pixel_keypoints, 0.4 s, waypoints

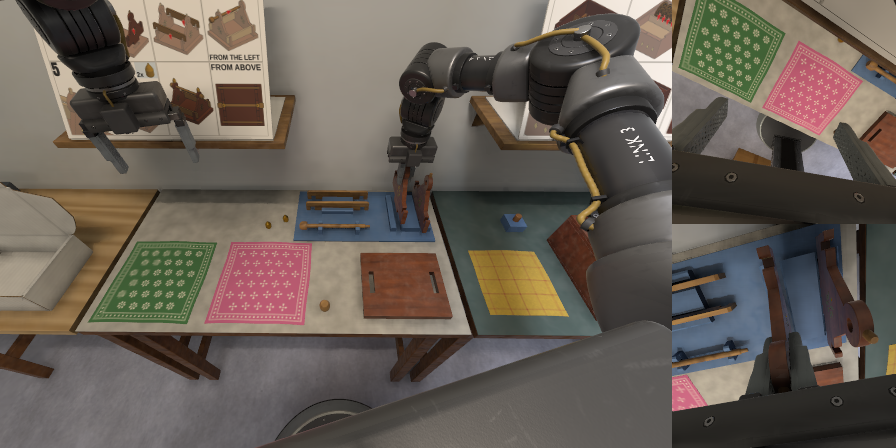R 187 -123 747, 0 64 77, 100 1 0, 12. L -317 -115 480, 0 64 77, 97 -20 17, 110. Base. Head -15 50. Camera 647, 0 -64 -77

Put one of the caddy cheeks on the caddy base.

R563428340550485361558485361 L281300499361394499283411499 B500500500 E500500
